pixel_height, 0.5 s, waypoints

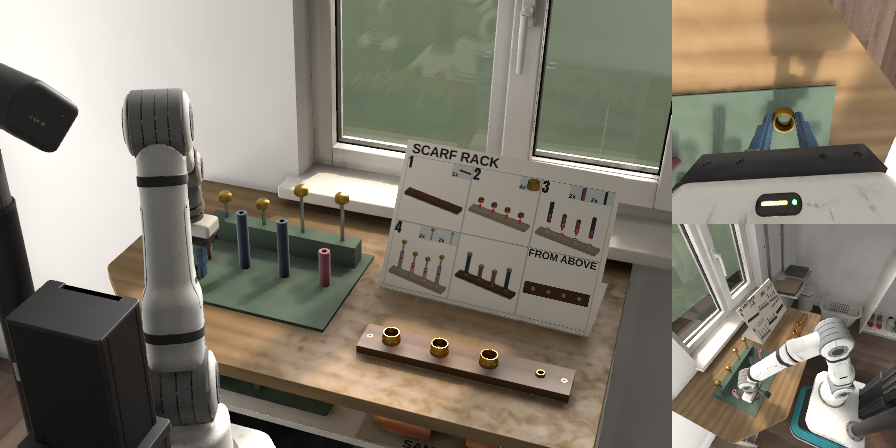R -295 986 1507, 0 100 0, -93 0 36, 31. Base. Camera 1038, -1 51 86, 100 1 0

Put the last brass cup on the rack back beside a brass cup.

R227262086500500500469 B500500500
